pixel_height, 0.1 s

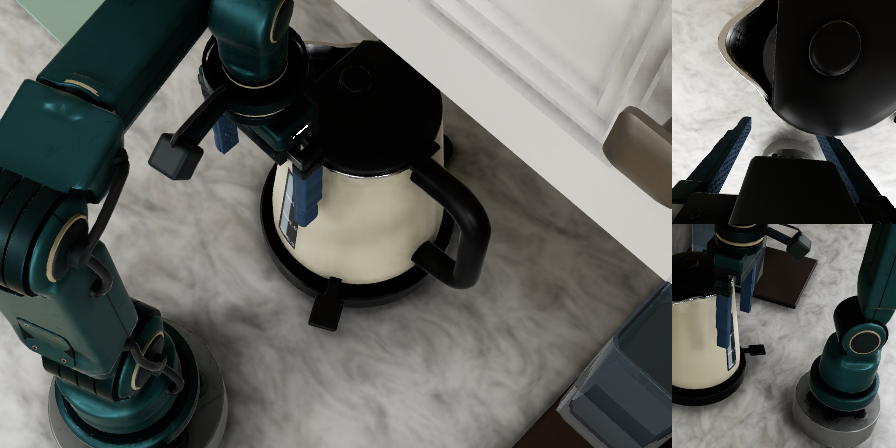R -42 802 390, 0 100 0, 71 0 -70, 80. Camera 970, 2 92 40, 100 -2 0

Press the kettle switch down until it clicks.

R258188168501495499486
